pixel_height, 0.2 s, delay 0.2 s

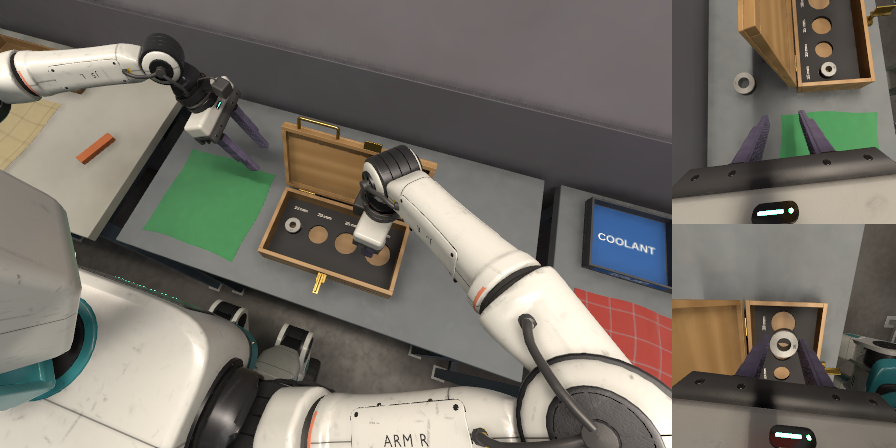R 68 612 205, 0 100 0, -43 0 -90, 52. L -192 618 416, 39 91 -11, -25 -1 -97, 54. Base. Camera 725, -1 93 36, 100 1 0

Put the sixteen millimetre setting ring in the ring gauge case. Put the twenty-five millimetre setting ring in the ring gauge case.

R356232109500500500488 L266134102499503494500 B500500500
